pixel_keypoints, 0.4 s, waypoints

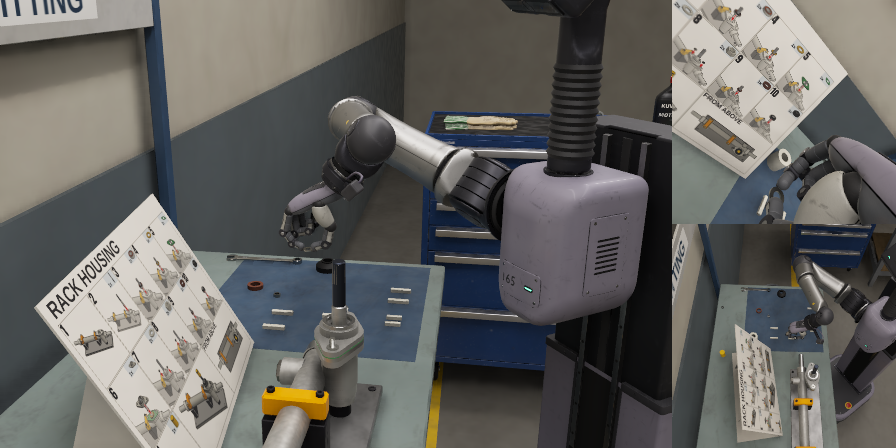R -44 41 1090, 1 95 32, -95 -9 30, 4, tips 14 26 91, 15 49 92, 5 37 55, -8 35 49. Base. Camera 572, -1 -95 -31

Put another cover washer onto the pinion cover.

R498437423506560426492557426t500504498i501495498m500501499r500501499 B500500500
